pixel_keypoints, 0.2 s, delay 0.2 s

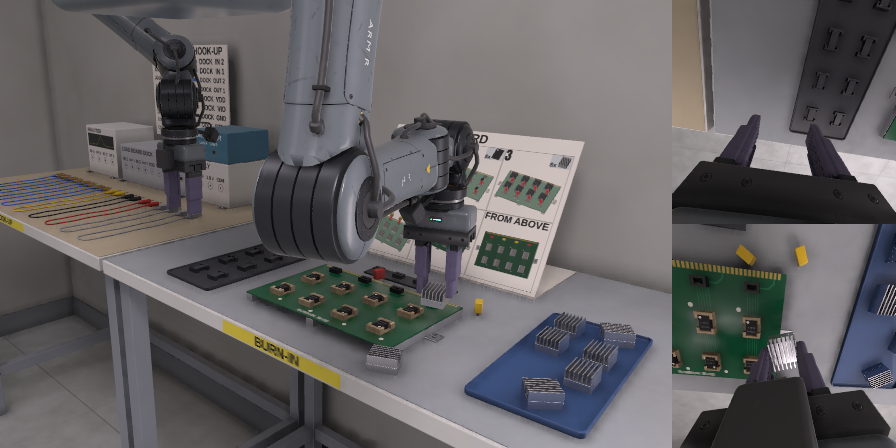R 150 91 886, 0 96 27, 90 12 -41, 33. L -303 -38 1187, -1 97 26, 74 18 -65, 60. Base. Camera 403, 1 -96 -26

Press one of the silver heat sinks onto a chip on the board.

R581467543566575543590584539 L345380500
